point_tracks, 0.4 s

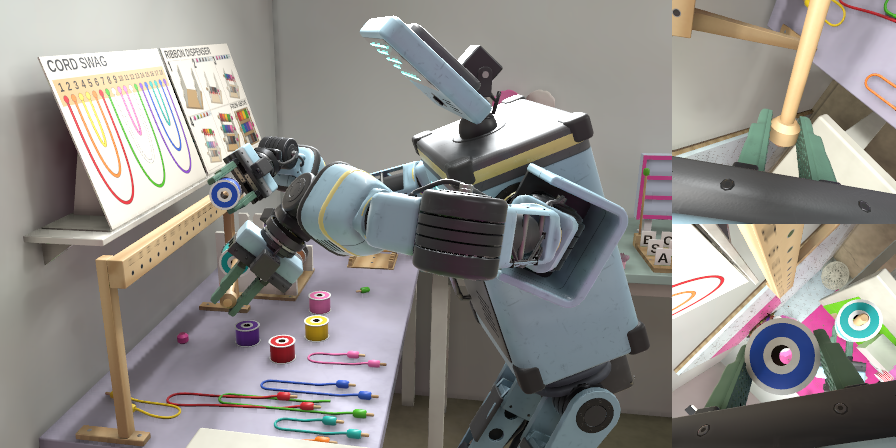R -216 -58 1263, -43 47 -77, 53 82 20, 57. L -171 121 1021, -65 74 17, 75 61 27, 24. Base. Camera 685, -2 -96 -29
0: (256.0, 168.0, 1.356)
1: (212.4, 176.2, 1.255)
2: (234.6, 209.3, 1.271)
10: (274.7, 244.3, 1.001)
11: (236.8, 308.4, 1.027)
12: (214.5, 292.3, 1.015)
base: (0.000, 0.000, 0.000)

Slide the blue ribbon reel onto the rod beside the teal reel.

0: (260.8, 179.2, 1.361)
1: (218.9, 192.5, 1.264)
2: (238.2, 220.8, 1.280)
10: (274.7, 244.3, 1.001)
11: (230.7, 304.1, 1.024)
12: (220.6, 296.7, 1.018)
